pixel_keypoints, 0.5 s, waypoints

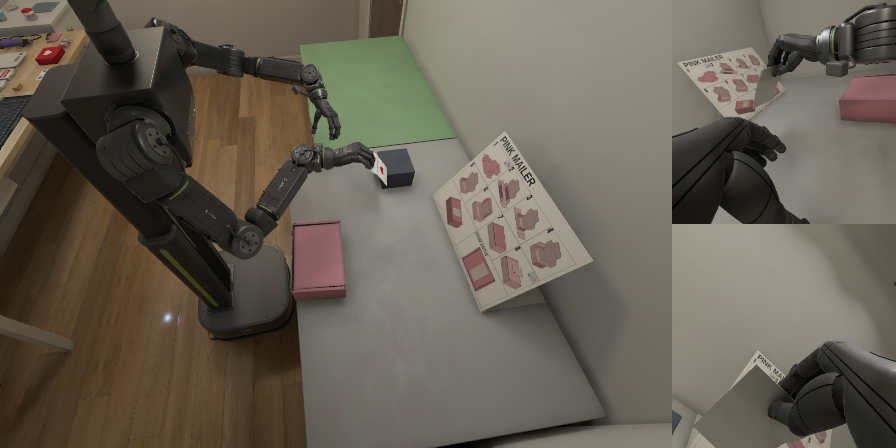R 104 -192 943, 82 30 48, 57 -47 -67, 0, tips 14 36 103, 18 44 104, 3 43 104, -10 41 101, -23 42 92. L -46 -320 1111, -15 89 42, -76 -38 53, 74, tips 12 4 104, 17 -83 105, 3 -82 105, -11 -83 102, -23 -82 89. Base. Camera 867, -3 -56 -83

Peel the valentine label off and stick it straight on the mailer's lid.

R501380499531408499535402499t501521489i499484492m501494496r500500500l500501500 L491312499478362496495369501t500500500i500500500m500499500r500501500l500498499 B476428355
